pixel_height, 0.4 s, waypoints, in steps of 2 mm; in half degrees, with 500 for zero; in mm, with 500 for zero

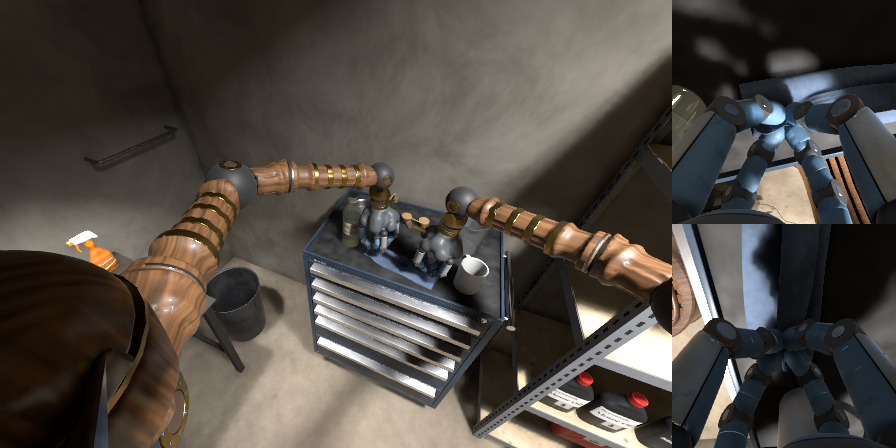R 304 692 574, -8 100 5, 97 6 25, 4, tips 0 -11 174, 11 -2 174, 2 12 174, -12 -2 174. L 151 692 673, 7 100 -5, 99 -6 13, 7, tips 0 14 177, 13 2 177, -2 -12 176, -13 -1 177. Camera 1697, 0 66 76, 100 0 0

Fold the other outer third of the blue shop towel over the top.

R425270497500500500496t500502498i493502497m498492496r507502496 L377249498500502500506t500504502i505498502m502495502r496501502
